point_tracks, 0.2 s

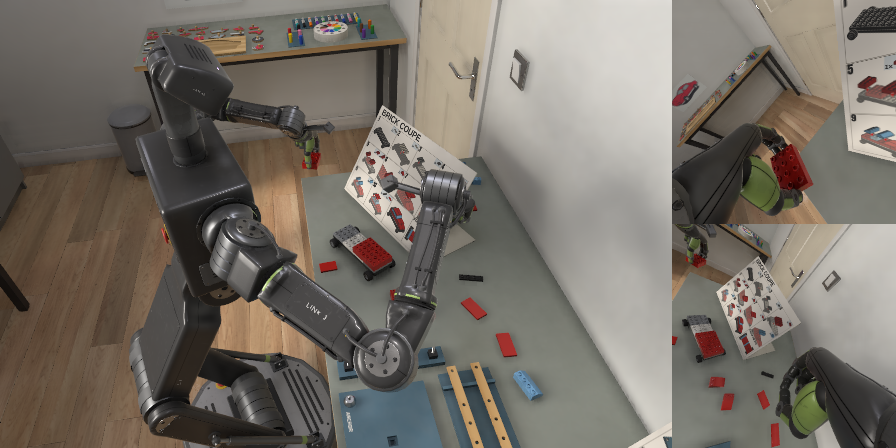R 218 17 1058, 5 73 68, 41 -64 66, 0, tips 17 41 106, 20 50 107, 6 44 64, -10 43 57, -22 42 52. L -78 -209 1608, 5 74 67, -19 67 -72, 57, tips 15 -11 125, 23 -83 125, 6 -83 125, -10 -43 56, -22 -42 51. Base. Camera 1061, -5 -74 -68
0: (445.1, 186.1, 0.977)
1: (438.3, 234.3, 1.052)
2: (440.9, 228.1, 1.065)
3: (0.017, 0.041, 0.106)
4: (0.020, 0.050, 0.107)
5: (0.006, 0.044, 0.064)
6: (-0.010, 0.043, 0.057)
7: (-0.022, 0.042, 0.052)
10: (307.0, 124.1, 1.527)
11: (307.7, 164.2, 1.580)
12: (313.1, 150.1, 1.635)
13: (0.015, -0.011, 0.125)
14: (0.023, -0.083, 0.125)
15: (0.006, -0.083, 0.125)
16: (-0.010, -0.043, 0.056)
17: (-0.022, -0.042, 0.051)
base: (0.000, 0.000, 0.000)

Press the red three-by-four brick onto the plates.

0: (444.8, 186.2, 0.976)
1: (438.0, 234.4, 1.051)
2: (440.6, 228.1, 1.064)
3: (0.021, 0.061, 0.091)
4: (0.023, 0.032, 0.092)
10: (306.8, 124.1, 1.526)
11: (308.0, 162.8, 1.585)
12: (312.4, 151.4, 1.629)
13: (0.019, -0.058, 0.110)
14: (0.022, -0.057, 0.120)
15: (0.005, -0.058, 0.118)
16: (-0.011, -0.043, 0.056)
base: (-0.019, 0.001, -0.087)
